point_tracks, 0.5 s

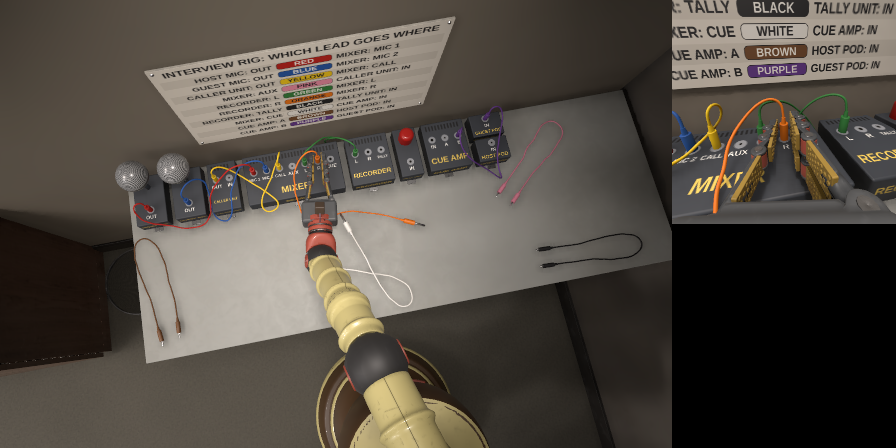R -50 -167 1282, -5 -94 34, 100 -5 0, 19. Base. Camera 1294, -1 -21 -98
0: (318.2, 202.5, 1.241)
1: (309.4, 162.0, 1.281)
2: (323.8, 161.3, 1.282)
base: (0.000, 0.000, 0.000)

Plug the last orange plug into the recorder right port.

0: (318.2, 202.4, 1.242)
1: (308.8, 162.1, 1.283)
2: (324.4, 161.3, 1.283)
